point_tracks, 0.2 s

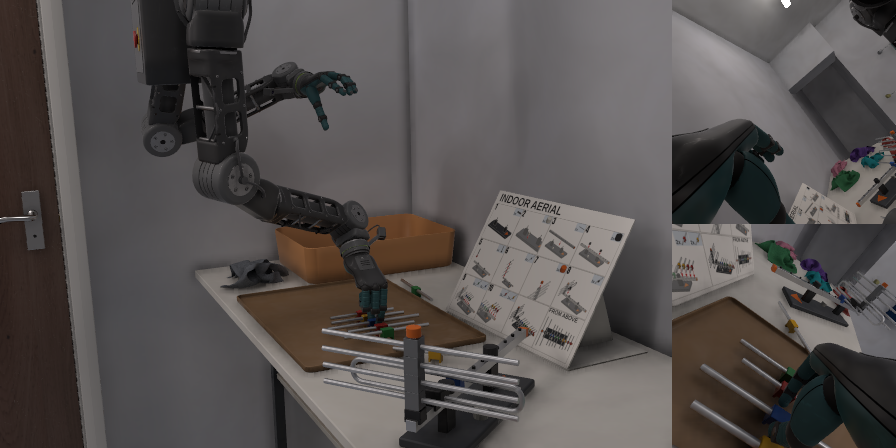R 83 200 1767, 4 98 19, 35 17 -92, 9, tips 15 29 124, 16 64 125, 7 43 74, -10 40 66. L -3 -272 1958, 45 79 -42, -39 59 70, 96, tips 15 12 123, 21 -106 124, 4 -106 125, -13 -107 122. Base. Camera 579, -4 -98 -20
0: (372.0, 262.4, 1.744)
1: (371.2, 315.4, 1.781)
2: (376.7, 319.1, 1.754)
3: (0.015, 0.029, 0.124)
4: (0.016, 0.064, 0.125)
5: (0.007, 0.043, 0.074)
6: (-0.010, 0.040, 0.066)
10: (311.6, 71.2, 2.008)
11: (324.3, 124.2, 1.999)
12: (343.6, 90.2, 1.918)
13: (0.015, 0.012, 0.123)
14: (0.021, -0.106, 0.124)
15: (0.004, -0.106, 0.125)
16: (-0.013, -0.107, 0.122)
base: (0.000, 0.000, 0.000)

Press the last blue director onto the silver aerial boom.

0: (372.0, 262.3, 1.744)
1: (371.1, 315.1, 1.781)
2: (376.7, 319.0, 1.753)
4: (0.015, 0.065, 0.126)
10: (311.5, 71.3, 2.009)
11: (324.3, 124.3, 1.999)
12: (343.5, 90.4, 1.918)
